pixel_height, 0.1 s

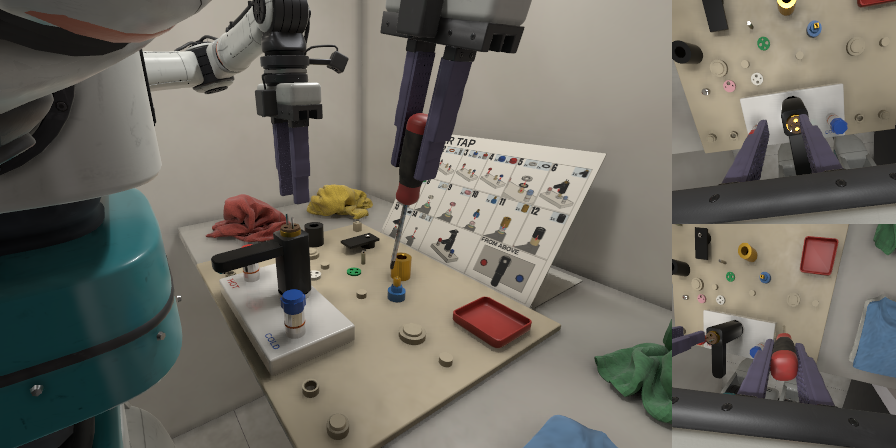R 85 80 389, -11 98 18, 52 21 -83, 29. L -72 161 560, 0 100 1, 53 1 -85, 44. Base. Camera 382, -1 36 93, 100 2 0

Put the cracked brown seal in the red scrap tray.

R413160303500500500472 L288198215499500500500 B500500500
